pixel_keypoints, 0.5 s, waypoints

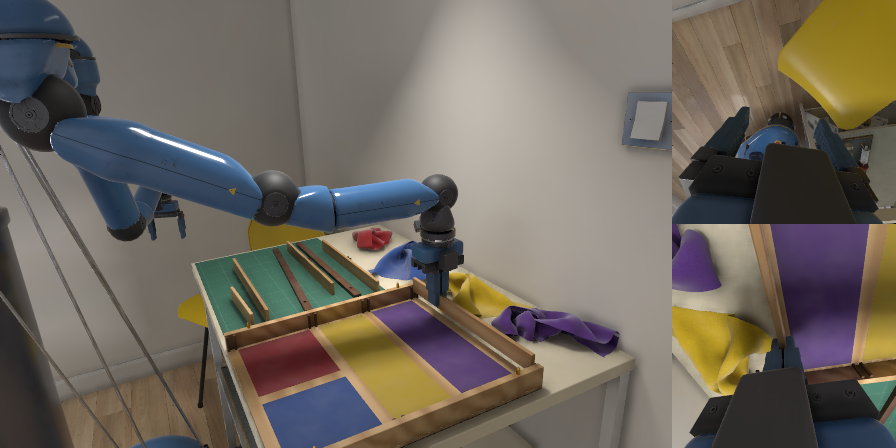R 211 153 948, 6 95 31, -91 18 -37, 7. L -598 41 1625, 6 95 31, 100 -6 0, 94. Base. Camera 1286, -7 -95 -31

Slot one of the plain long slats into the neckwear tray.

R600535504603613502595617505 B500500500
